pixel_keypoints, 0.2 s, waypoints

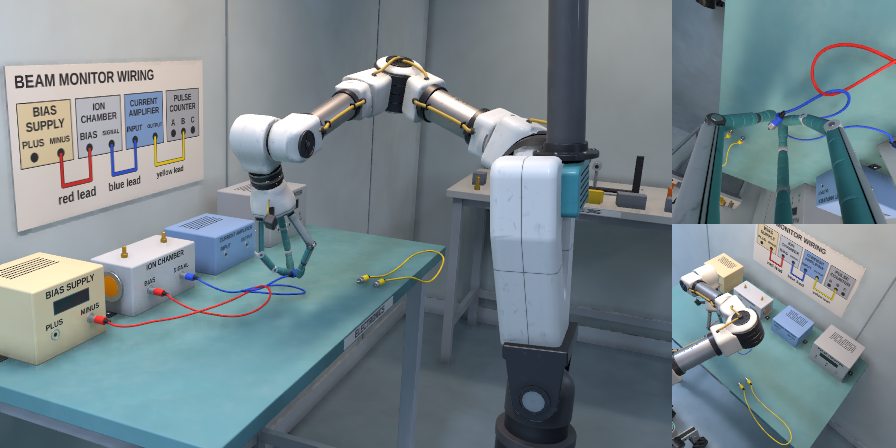R -90 92 1389, 15 82 55, -88 -14 46, 5, tips 0 -19 198, 1 2 198, -6 1 200. Base. Camera 525, 4 -97 -26

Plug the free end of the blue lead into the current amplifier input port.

R442490514460565517440561516t500519494i477485487m529485485 B500500500
